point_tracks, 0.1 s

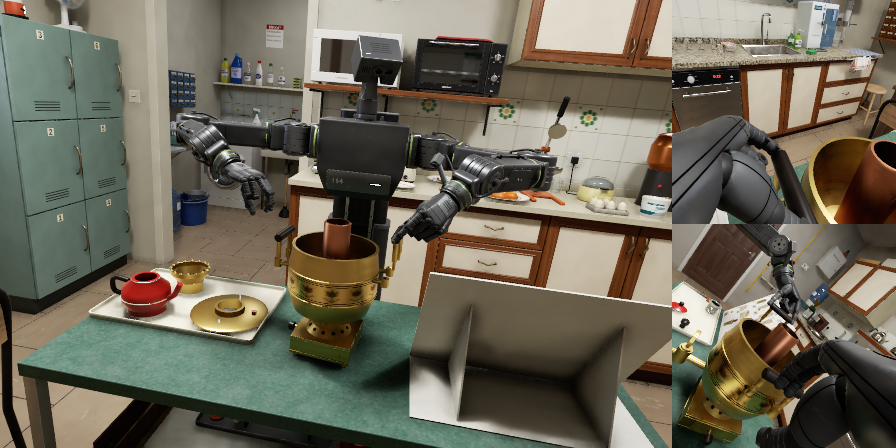R -173 -35 948, 23 97 8, 80 -15 -58, 36, tips 13 15 104, 20 64 105, 6 64 105, -8 34 55, -18 33 50. L 125 18 815, -72 57 39, 29 -26 92, 50, tips 11 4 105, 12 -80 106, 5 -38 52, -8 -35 47, -18 -34 43. Base. Camera 532, 8 -95 -29
0: (245.8, 155.8, 0.939)
1: (250.5, 209.6, 0.965)
2: (267.8, 205.3, 0.932)
3: (0.013, 0.015, 0.104)
4: (0.020, 0.064, 0.105)
5: (0.006, 0.064, 0.105)
6: (-0.008, 0.034, 0.055)
7: (-0.018, 0.033, 0.050)
10: (450.1, 195.5, 0.767)
11: (401.7, 227.1, 0.847)
12: (396.2, 237.2, 0.782)
13: (0.011, 0.004, 0.105)
14: (0.012, -0.080, 0.106)
15: (0.005, -0.038, 0.052)
16: (-0.008, -0.035, 0.047)
17: (-0.018, -0.034, 0.043)
base: (0.000, 0.000, 0.000)

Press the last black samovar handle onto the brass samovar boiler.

0: (245.9, 155.7, 0.939)
1: (250.7, 209.5, 0.965)
2: (267.9, 205.3, 0.932)
3: (0.013, 0.015, 0.105)
10: (446.6, 201.5, 0.770)
11: (397.3, 232.7, 0.842)
12: (392.8, 240.9, 0.791)
13: (0.013, -0.016, 0.107)
14: (0.013, -0.061, 0.107)
